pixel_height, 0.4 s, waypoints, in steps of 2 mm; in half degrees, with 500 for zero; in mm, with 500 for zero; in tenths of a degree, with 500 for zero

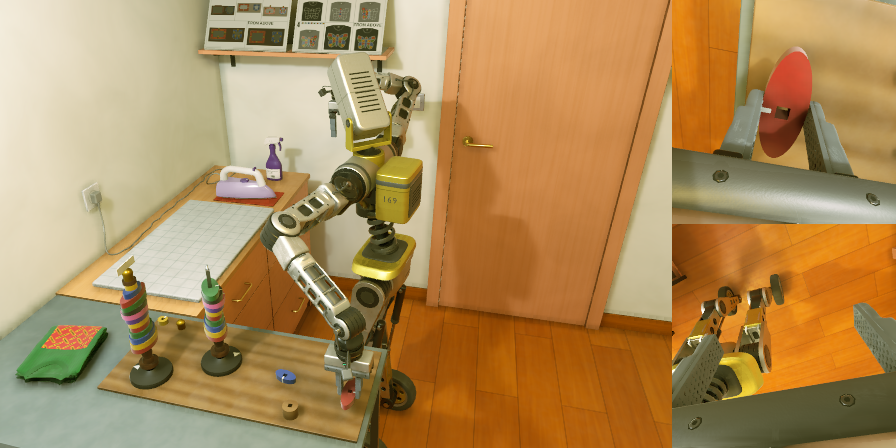R 6 638 1974, 0 100 0, 41 0 91, 110. L 16 977 953, 0 100 -1, -95 0 30, 35. Base. Camera 1894, -1 47 88, 100 2 0

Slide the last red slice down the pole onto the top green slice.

R339128628 L313338515501482499490 B500500500
